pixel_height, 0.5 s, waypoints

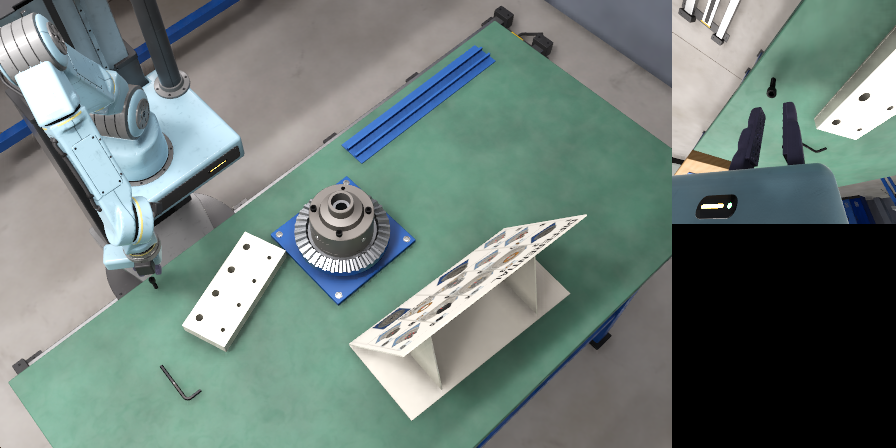R -415 1368 680, 0 100 0, 99 0 12, 22. Base. Camera 1453, -3 87 49, 100 4 0

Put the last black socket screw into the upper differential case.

R156278042500501500500
